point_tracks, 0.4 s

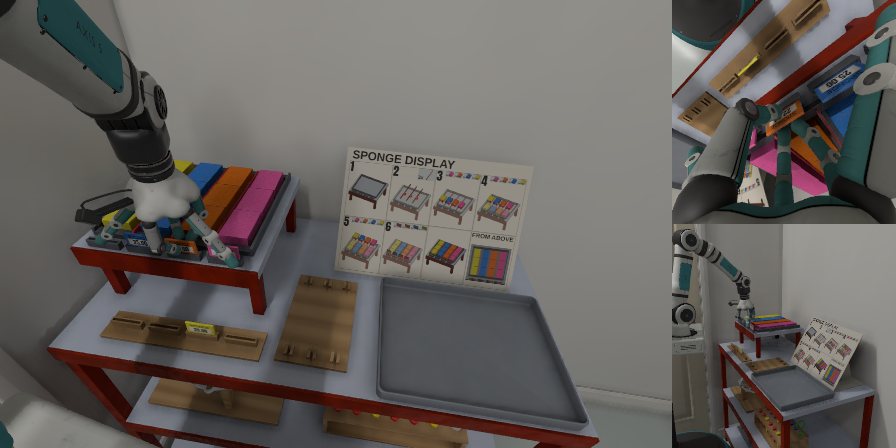R -275 30 575, -8 71 70, 16 -69 71, 18, tips 0 -17 146, 113 -37 129, 10 14 147, -10 14 147, -112 -36 130. Base. Camera 596, 5 -78 -62
0: (158.7, 186.2, 0.491)
1: (173.5, 247.8, 0.561)
2: (184.3, 232.1, 0.588)
3: (0.000, -0.017, 0.146)
4: (0.113, -0.037, 0.129)
5: (0.010, 0.014, 0.147)
6: (-0.010, 0.014, 0.147)
7: (-0.112, -0.036, 0.130)
base: (0.000, 0.000, 0.000)

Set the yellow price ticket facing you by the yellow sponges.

0: (150.5, 165.0, 0.463)
1: (167.2, 232.5, 0.534)
2: (178.8, 216.8, 0.561)
4: (0.112, -0.037, 0.129)
5: (0.011, 0.013, 0.146)
